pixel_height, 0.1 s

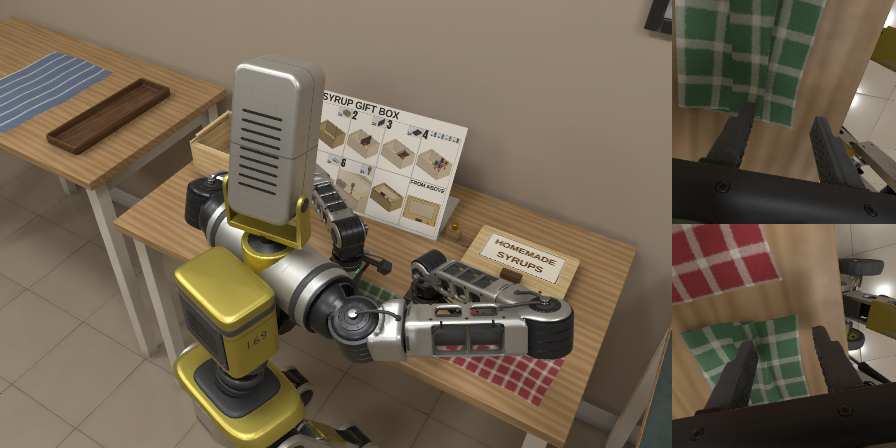R 184 1109 865, 0 100 1, -55 1 -84, 50. L 24 1110 970, 0 100 0, -54 0 -84, 50. Base. Camera 1150, 0 67 74, 100 0 0

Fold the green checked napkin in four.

R428317058500500500496 L355282057500500500496 B500500500
